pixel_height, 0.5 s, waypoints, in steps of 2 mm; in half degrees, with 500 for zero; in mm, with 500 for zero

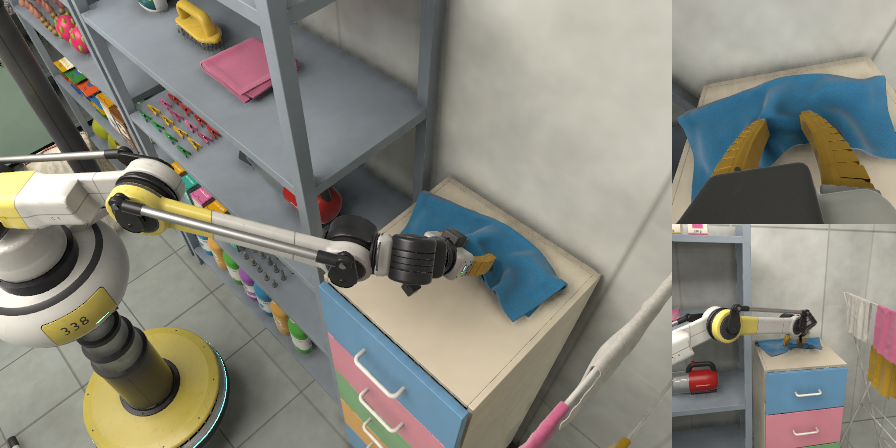R 203 885 628, 54 67 51, 69 0 -72, 49. Camera 1927, -6 78 63, 100 8 0

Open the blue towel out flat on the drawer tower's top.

R474252533500514500497
